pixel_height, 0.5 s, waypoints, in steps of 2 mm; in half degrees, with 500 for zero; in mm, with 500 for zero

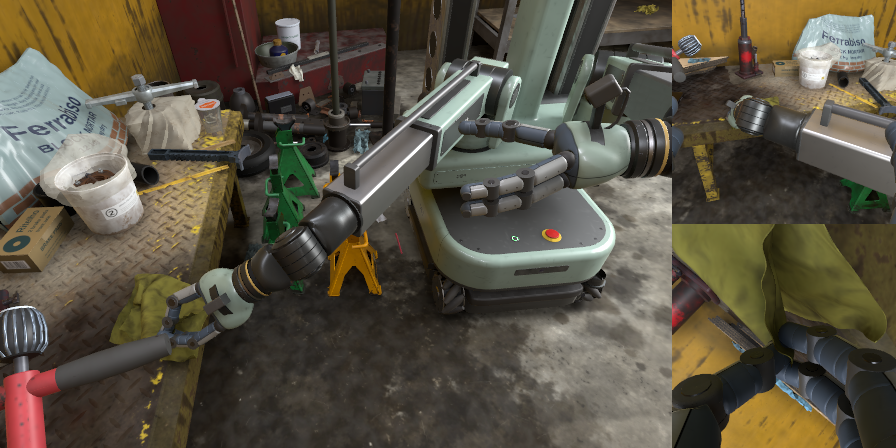R -276 528 338, -85 49 -18, 50 66 -57, 0, tips 0 -3 146, 12 5 148, -12 -1 146. L 147 265 388, -96 18 20, 20 0 98, 126, tips 0 75 145, 12 -74 147, -12 -74 147. Camera 1024, -3 68 73, 100 4 0

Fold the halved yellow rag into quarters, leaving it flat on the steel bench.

R175313266500481502501t500514493i500487494m500492496 L472159380501500499500
